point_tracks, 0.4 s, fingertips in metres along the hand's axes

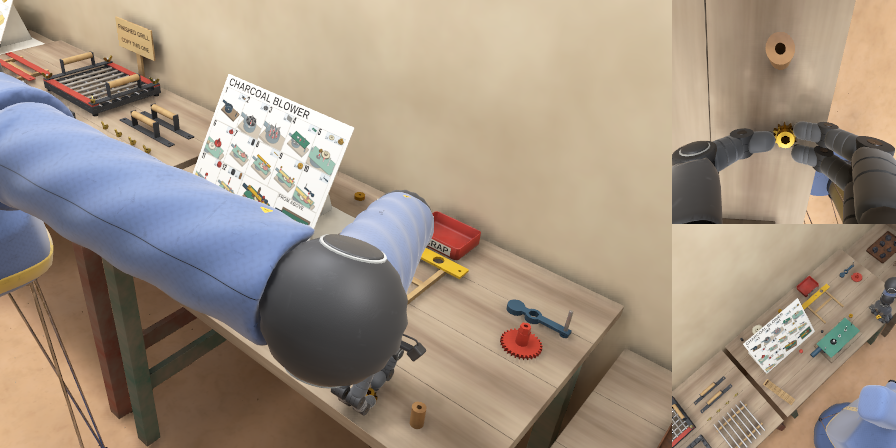R 57 292 1135, -6 84 54, -61 40 -68, 19, tips 0 -22 158, 15 20 160, -15 20 160. Base. Camera 889, 4 -83 -56
0: (374.4, 340.7, 1.070)
1: (374.5, 386.0, 1.149)
2: (361.3, 399.0, 1.122)
3 thumb: (0.000, -0.022, 0.158)
4 index: (0.015, 0.020, 0.160)
5 middle: (-0.015, 0.020, 0.160)
base: (0.000, 0.000, 0.000)

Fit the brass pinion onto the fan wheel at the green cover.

0: (375.1, 340.4, 1.074)
1: (374.4, 387.0, 1.150)
2: (361.3, 399.6, 1.122)
5 middle: (-0.015, 0.019, 0.160)
